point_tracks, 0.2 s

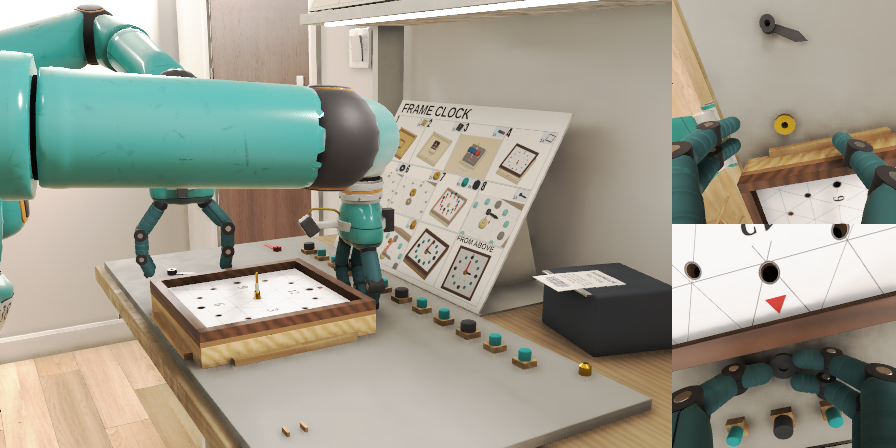R 34 111 979, 1 97 23, -30 -22 93, 16, tips 0 -19 129, 12 16 131, -12 13 131. L -214 54 1022, 0 98 22, 98 -5 21, 89, tips 0 56 146, 12 -50 147, -12 -51 147. Base. Camera 337, -1 -97 -22
0: (359.6, 218.5, 0.952)
1: (364.0, 308.3, 0.963)
2: (355.4, 299.9, 0.996)
3: (0.000, -0.019, 0.129)
4: (0.012, 0.016, 0.131)
5: (-0.012, 0.013, 0.131)
10: (180.6, 177.9, 0.996)
11: (223.5, 258.8, 1.033)
12: (145.2, 263.5, 1.010)
13: (0.000, 0.056, 0.146)
14: (0.012, -0.050, 0.147)
15: (-0.012, -0.051, 0.147)
base: (0.000, 0.000, 0.000)

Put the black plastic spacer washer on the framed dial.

0: (359.6, 215.7, 0.950)
1: (362.1, 303.9, 0.968)
2: (357.3, 299.1, 0.987)
3: (0.000, -0.014, 0.127)
4: (0.012, 0.012, 0.129)
5: (-0.012, 0.011, 0.129)
10: (181.1, 186.4, 0.998)
11: (218.0, 267.2, 1.034)
12: (151.8, 271.3, 1.015)
13: (0.000, 0.048, 0.145)
14: (0.012, -0.039, 0.139)
15: (-0.012, -0.040, 0.140)
